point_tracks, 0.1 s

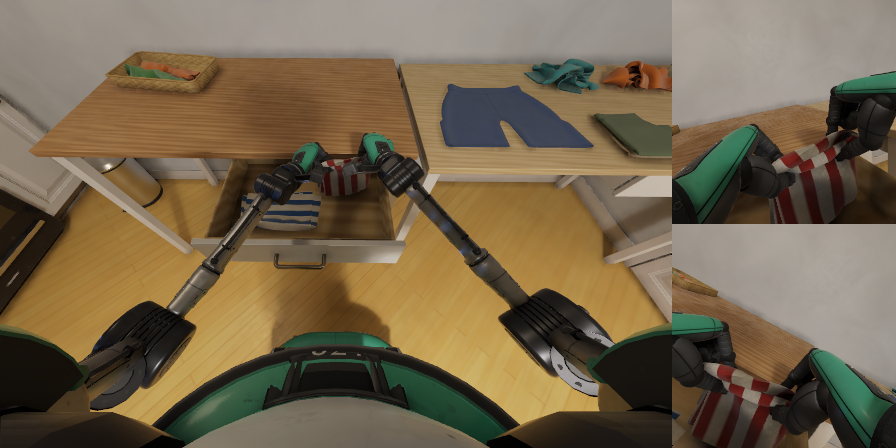R 67 -183 631, -25 6 97, -1 -100 6, 3, tips 16 25 124, 18 41 122, 6 45 63, -10 43 56, -22 42 51. L -18 -171 647, 55 5 84, 1 100 -6, 0, tips 15 -36 125, 17 -51 126, 6 -46 63, -10 -43 56, -22 -42 51. Base. Head 0 52. Camera 1295, 0 -53 -85
0: (377.1, 140.1, 0.515)
1: (358.8, 161.9, 0.630)
2: (358.7, 153.8, 0.631)
3: (0.016, 0.025, 0.124)
4: (0.018, 0.041, 0.122)
5: (0.006, 0.045, 0.063)
6: (-0.010, 0.043, 0.056)
7: (-0.022, 0.042, 0.051)
10: (300.9, 150.6, 0.547)
11: (328.8, 167.2, 0.647)
12: (328.8, 160.4, 0.648)
13: (0.015, -0.036, 0.125)
14: (0.017, -0.051, 0.126)
15: (0.006, -0.046, 0.063)
16: (-0.010, -0.043, 0.056)
17: (-0.022, -0.042, 0.051)
base: (0.000, 0.000, 0.000)
head: (-0.001, 0.906)

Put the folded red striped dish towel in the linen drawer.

0: (375.9, 146.4, 0.517)
1: (358.4, 167.8, 0.633)
2: (358.3, 160.9, 0.634)
3: (0.016, 0.037, 0.121)
4: (0.021, 0.031, 0.116)
6: (-0.010, 0.044, 0.056)
7: (-0.021, 0.041, 0.051)
10: (301.1, 156.1, 0.550)
11: (328.9, 172.6, 0.650)
12: (328.8, 165.9, 0.651)
13: (0.017, -0.057, 0.118)
14: (0.021, -0.032, 0.117)
17: (-0.021, -0.041, 0.051)
head: (0.000, 0.905)
